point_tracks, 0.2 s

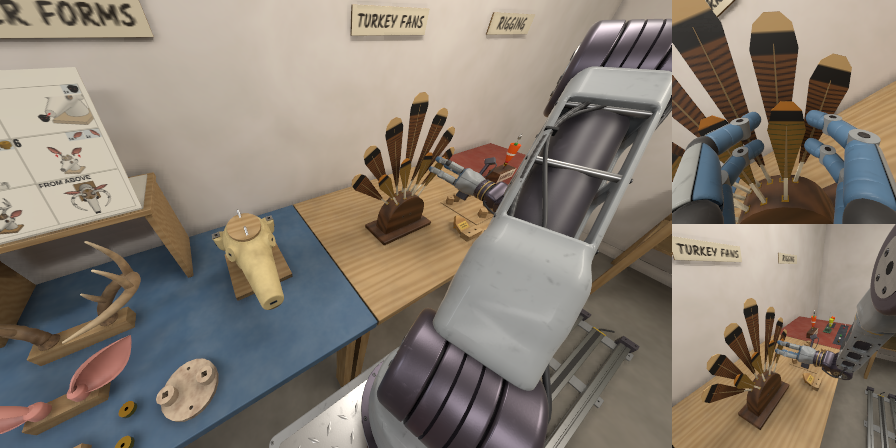R 359 -192 770, -50 -57 66, 73 14 67, 50, tips 18 -33 147, 18 33 147, -18 33 147, -18 -33 146. Base. Camera 590, 0 -76 -65
0: (470.7, 182.8, 0.691)
1: (435.2, 163.8, 0.746)
2: (443.7, 170.1, 0.793)
3: (0.018, -0.033, 0.147)
4: (0.018, 0.033, 0.147)
5: (-0.018, 0.033, 0.147)
6: (-0.018, -0.033, 0.146)
base: (0.000, 0.000, 0.000)

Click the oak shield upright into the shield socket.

0: (474.3, 184.2, 0.683)
1: (438.1, 164.9, 0.738)
2: (446.5, 171.1, 0.785)
3: (0.018, -0.032, 0.147)
4: (0.018, 0.032, 0.147)
5: (-0.018, 0.032, 0.147)
6: (-0.018, -0.032, 0.146)
